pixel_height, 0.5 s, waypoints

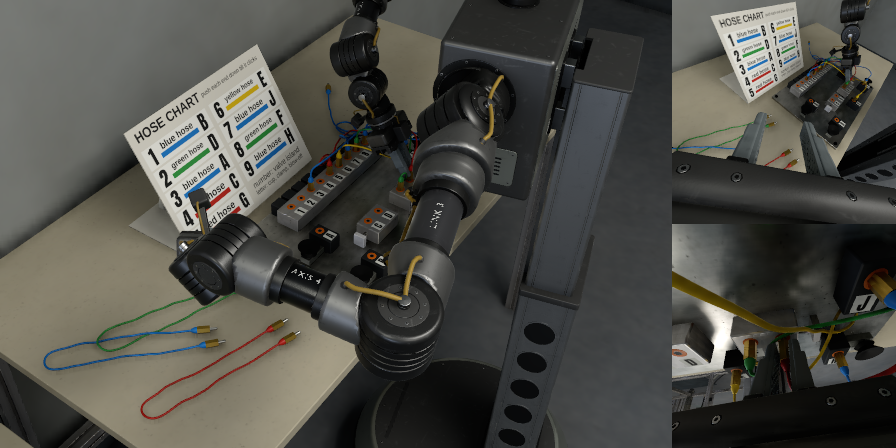R 173 1159 1475, 44 87 -24, 47 0 88, 13. L -163 904 976, 1 50 87, 100 0 -2, 40. Base. Camera 1232, 1 67 74, 100 -1 0

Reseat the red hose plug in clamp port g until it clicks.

R406173060500500500487 L225234329 B500500500
